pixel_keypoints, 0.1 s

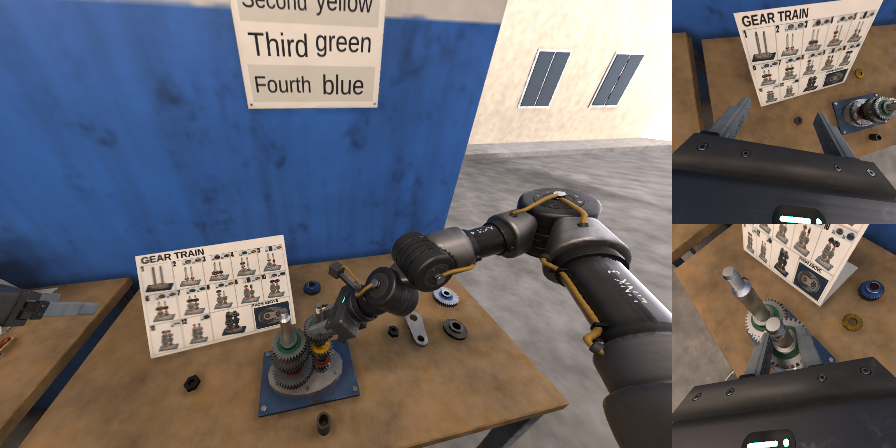R -38 227 520, -66 50 55, 33 -47 82, 33. L -493 147 412, 15 35 93, 97 11 -19, 88. Base. Head -11 30. Camera 1448, 0 -87 -50

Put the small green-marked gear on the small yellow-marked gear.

R518636531480665544486648511 L130615498254625499211610499 B500500500
